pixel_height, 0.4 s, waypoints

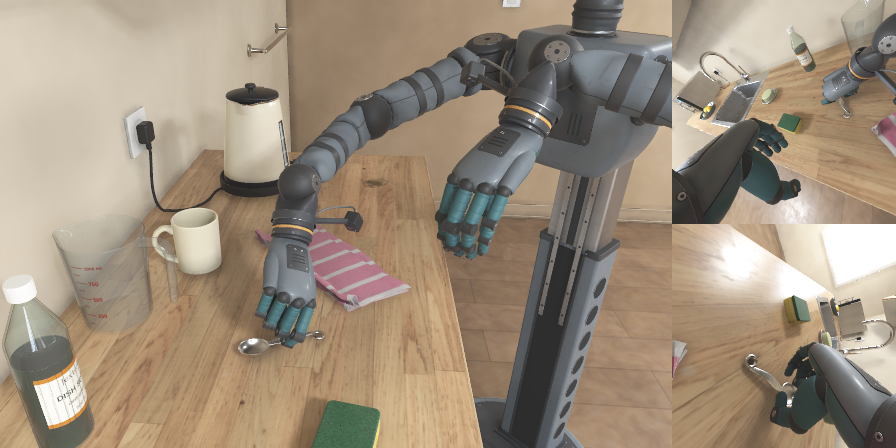R -82 499 602, -40 91 -15, 34 -1 -94, 14, tips 17 27 106, 17 67 108, 6 44 74, -9 41 66, -21 39 60. L 167 317 577, 0 100 0, 76 0 65, 51, tips 15 -14 125, 21 -80 125, 4 -80 125, -13 -80 122, -28 -82 109. Camera 519, 0 47 88, 100 -1 0

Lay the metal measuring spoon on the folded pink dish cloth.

R277348000500500500499t500500500i500500500m500500500r500500500l500500500 L469233202500500500501t500500500i500499499m500500499r500500500l500500501
